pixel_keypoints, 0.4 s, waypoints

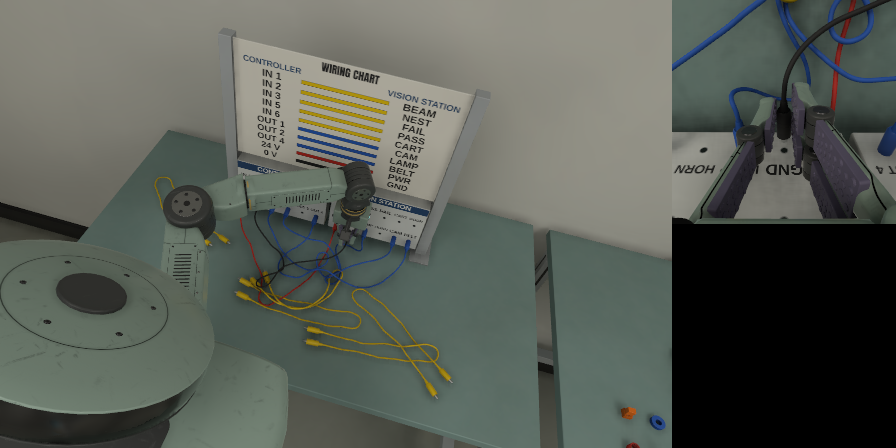R 31 35 1272, -7 52 85, -96 -26 8, 12. Base. Camera 1041, 12 -65 -75

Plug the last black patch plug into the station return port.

R517470512516508511510506511 B500500500
